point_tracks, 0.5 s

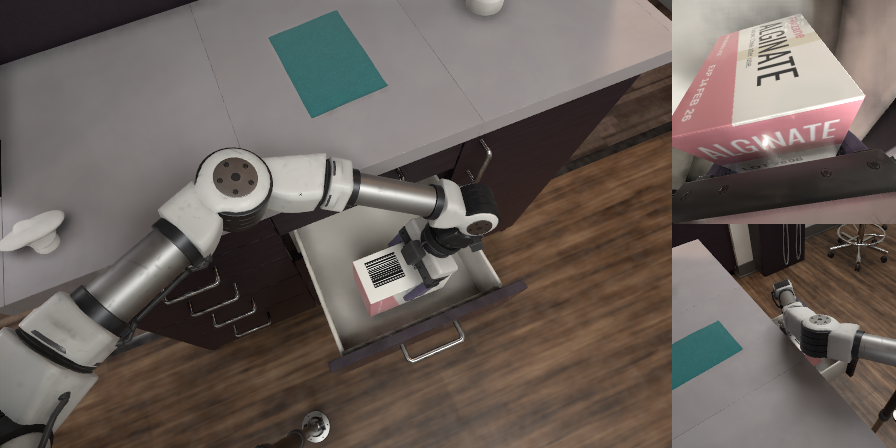R 127 98 767, -40 54 74, 36 84 -41, 88. Camera 1469, -7 -41 -91
0: (434.3, 241.9, 0.677)
1: (387.4, 248.5, 0.789)
2: (410.8, 297.0, 0.744)

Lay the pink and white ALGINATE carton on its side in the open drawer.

0: (432.5, 245.9, 0.695)
1: (387.9, 253.9, 0.805)
2: (408.6, 297.0, 0.765)
